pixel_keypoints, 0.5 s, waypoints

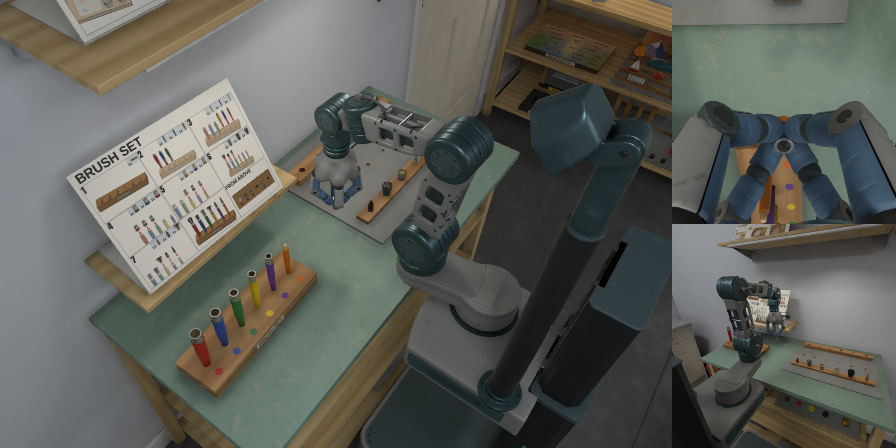R 0 -60 1353, 0 64 76, 12 76 -64, 8, tips 0 -13 155, 13 0 155, 0 14 156, -14 0 155. Base. Camera 1184, 0 -65 -76

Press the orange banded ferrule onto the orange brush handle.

R449445432452495435454505438t500519488i471500480m500469477r529500479 B500500500
